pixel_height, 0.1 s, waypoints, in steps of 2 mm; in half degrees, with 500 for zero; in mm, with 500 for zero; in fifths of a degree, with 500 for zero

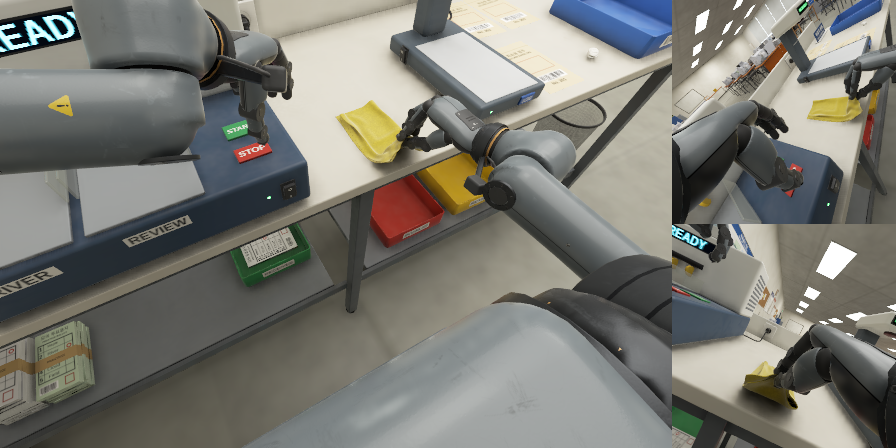R 127 408 467, -52 75 41, -36 -63 69, 0, tips 16 37 125, 24 49 124, 6 50 126, -13 48 121. L -88 283 375, 4 98 17, -21 17 -96, 64, tips 17 -7 123, 27 -87 125, 6 -87 125, -13 -40 67. Head -28 56. Camera 1274, 0 83 56, 100 0 0

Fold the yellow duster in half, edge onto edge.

R398115444468500482500t502516495i499492498m500494497r500501500 L269110495500499500501t500501500i500500500m500500500r500499500 E501500
